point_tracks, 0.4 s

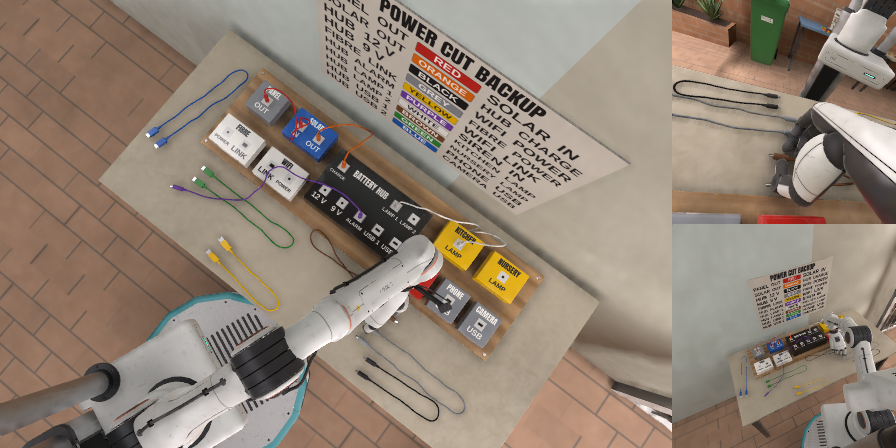R 141 247 1256, 22 30 93, -82 58 0, 6, tips 25 47 155, 25 86 156, 9 62 105, -14 57 94, -30 55 84. Base. Camera 1277, 0 -15 -99
0: (381.8, 308.9, 1.144)
1: (391.3, 312.2, 1.256)
2: (383.5, 317.6, 1.256)
3: (0.025, 0.047, 0.155)
4: (0.025, 0.086, 0.156)
5: (0.009, 0.062, 0.105)
6: (-0.014, 0.057, 0.094)
7: (-0.030, 0.055, 0.084)
base: (0.000, 0.000, 0.000)

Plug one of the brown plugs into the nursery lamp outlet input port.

0: (381.6, 308.7, 1.146)
1: (390.3, 312.6, 1.257)
2: (384.2, 316.9, 1.257)
3: (0.024, 0.053, 0.155)
4: (0.025, 0.081, 0.156)
5: (0.009, 0.062, 0.106)
